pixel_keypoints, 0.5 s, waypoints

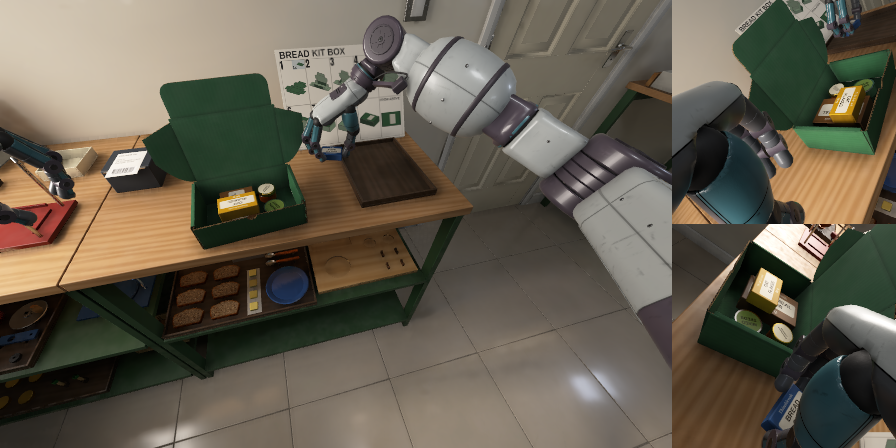R -8 -184 659, -1 65 76, -98 13 -12, 44, tips 21 26 153, 30 87 154, 6 94 155. L -460 -35 399, 8 56 82, -44 76 -48, 36, tips 21 -30 153, 30 -87 154, 6 -86 154. Base. Camera 1324, 0 -68 -73

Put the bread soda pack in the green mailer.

R448335431465405442445409440t499510498i500497500m501491498 L120368500186487497224445503t500500500i500500500m500501500 B500500500
